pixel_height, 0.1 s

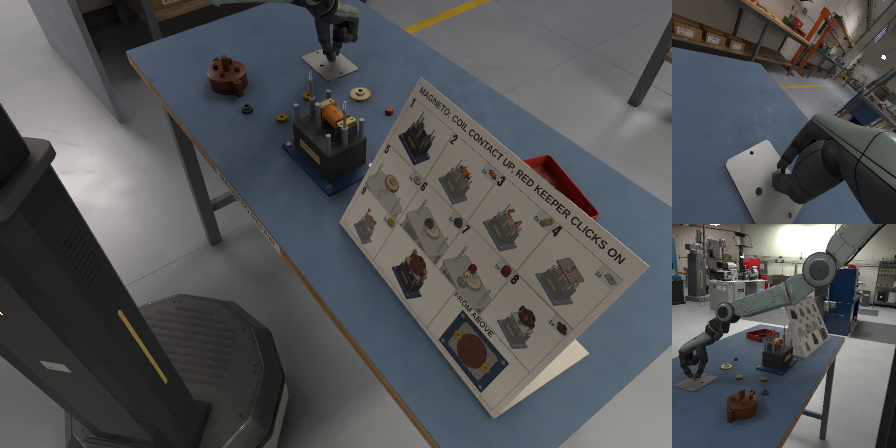R -16 708 1136, 0 100 1, 52 -1 85, 0, tips 20 44 148, 22 69 150, 8 52 80, -13 49 71. Base. Camera 738, -1 77 64, 100 2 0

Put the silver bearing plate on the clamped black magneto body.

R333051030t501510497i501491497m500500497r500500498 B500500500
